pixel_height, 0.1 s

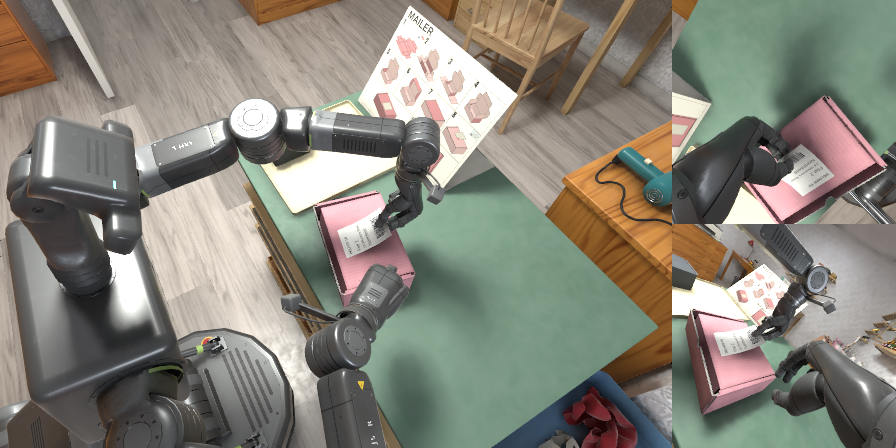R 80 715 322, 20 93 32, 49 -38 79, 17, tips 15 31 125, 24 63 125, 7 62 125, -10 40 66, -21 39 60. L 102 760 500, -67 71 -20, -70 -70 -14, 0, tips 15 -40 124, 23 -52 125, 6 -51 125, -10 -43 56, -22 -42 51. Base. Camera 876, 0 84 55, 100 0 0

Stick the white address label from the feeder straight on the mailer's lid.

R377289161500500500499t500500500i499500501m500500500r500500500l501500500 L383225106500500500500t500491497i500503499m500504498r500500500l500500500 B500500500
